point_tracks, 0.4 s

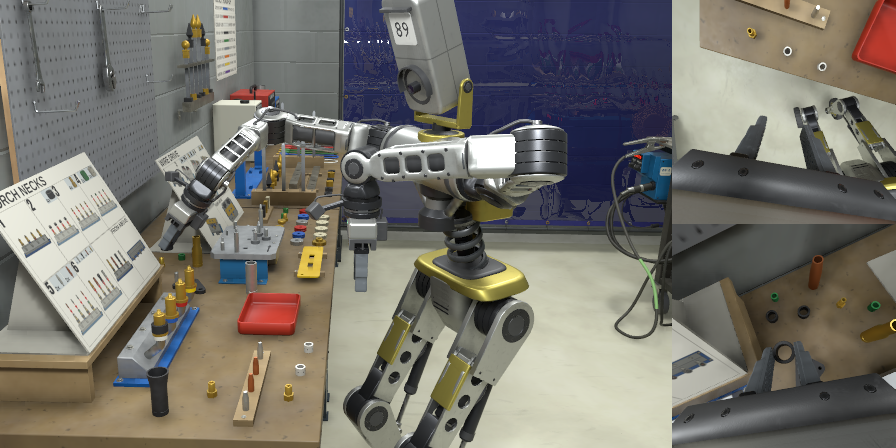R -397 42 1555, -57 74 36, 24 -28 93, 28. L 44 99 1182, -1 96 29, -1 -29 96, 47. Base. Camera 618, 1 -96 -29
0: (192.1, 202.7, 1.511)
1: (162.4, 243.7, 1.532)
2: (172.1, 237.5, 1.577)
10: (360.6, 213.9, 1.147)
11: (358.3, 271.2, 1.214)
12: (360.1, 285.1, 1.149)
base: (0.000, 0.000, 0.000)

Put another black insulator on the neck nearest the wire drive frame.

0: (204.6, 199.9, 1.423)
1: (173.9, 243.8, 1.443)
2: (180.7, 238.4, 1.480)
10: (360.7, 214.0, 1.147)
11: (358.4, 271.3, 1.213)
12: (360.2, 285.1, 1.149)
